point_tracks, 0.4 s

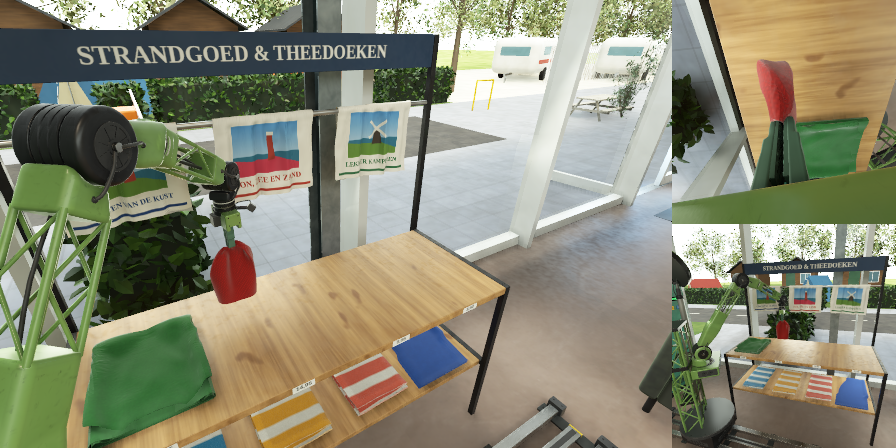R -335 75 1126, 0 89 46, 63 36 -69, 3. Base. Camera 1633, 0 -89 -46
0: (224.8, 212.7, 1.071)
1: (228.6, 245.0, 1.134)
2: (231.7, 248.0, 1.118)
base: (0.000, 0.000, 0.000)

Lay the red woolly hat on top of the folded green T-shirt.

0: (224.6, 212.6, 1.071)
1: (228.7, 245.2, 1.133)
2: (231.3, 247.7, 1.119)
base: (-0.106, 0.072, -0.013)
